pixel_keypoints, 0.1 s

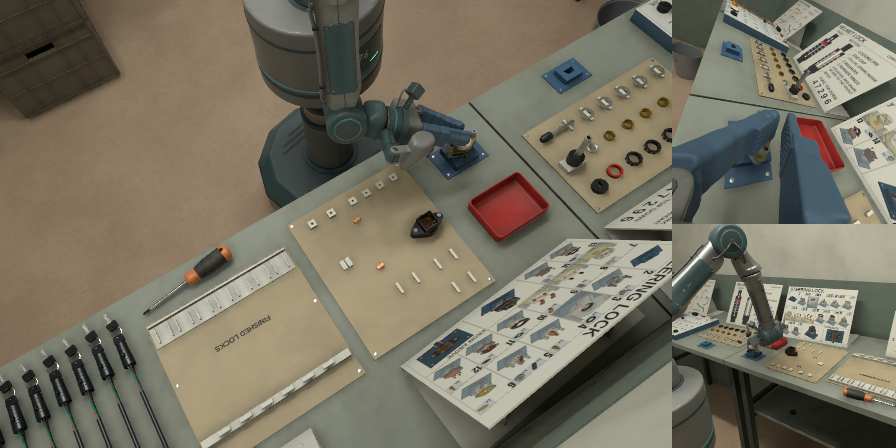R 250 -173 1029, 94 10 32, 14 76 -63, 8. Camera 964, -5 -43 -90

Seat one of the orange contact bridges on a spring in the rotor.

R562360490616372489619390485
